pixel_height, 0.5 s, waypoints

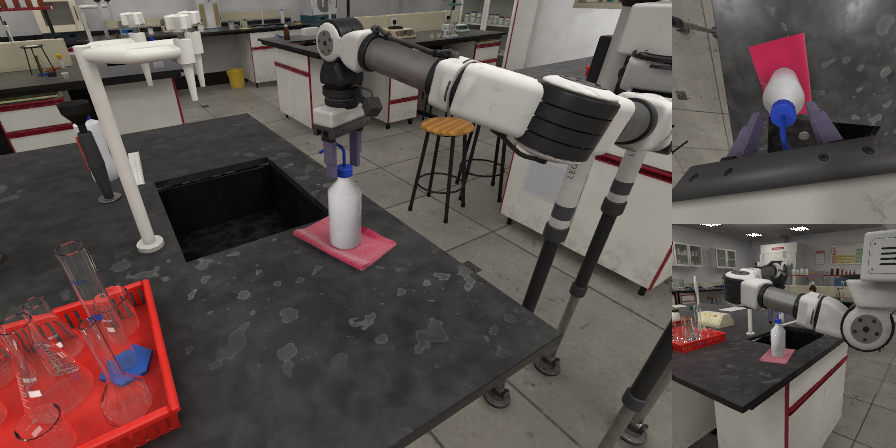R 7 298 694, 0 100 1, -66 1 -75, 60. Camera 481, -1 53 85, 100 3 0

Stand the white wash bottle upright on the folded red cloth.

R345118276
